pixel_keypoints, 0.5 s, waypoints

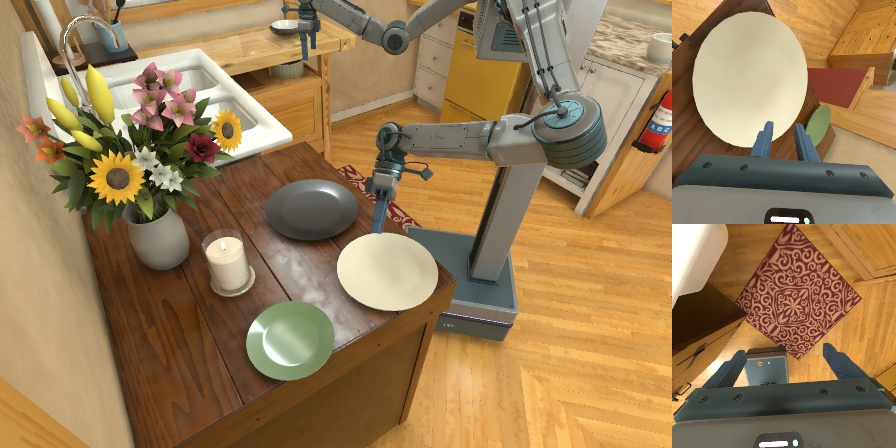R -104 -678 1544, 1 73 69, 22 -67 71, 110. L 96 10 917, -20 98 2, -23 -3 -97, 30. Camera 1646, -1 -73 -68

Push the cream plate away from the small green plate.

R471192500468251500477233500 L565468511552537480553544479
